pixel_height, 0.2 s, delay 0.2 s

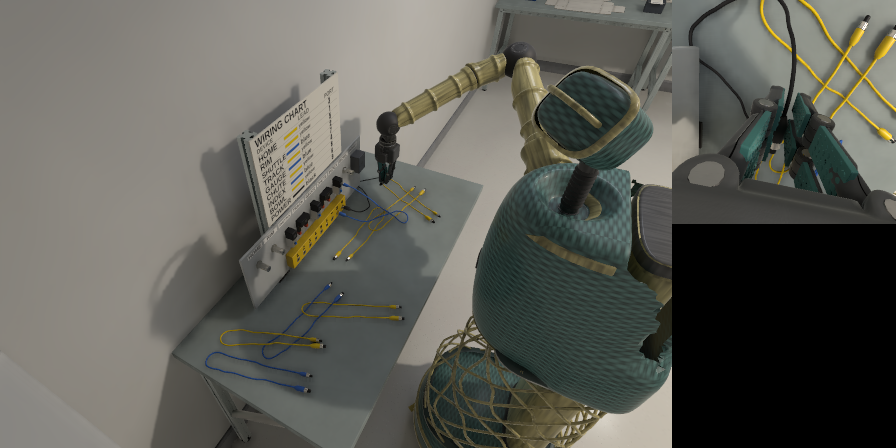R 151 994 1274, 0 100 -1, 85 0 -53, 12. Base. Camera 1109, -3 70 71, 100 5 0

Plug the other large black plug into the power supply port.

R387172143500564500488 B500500500
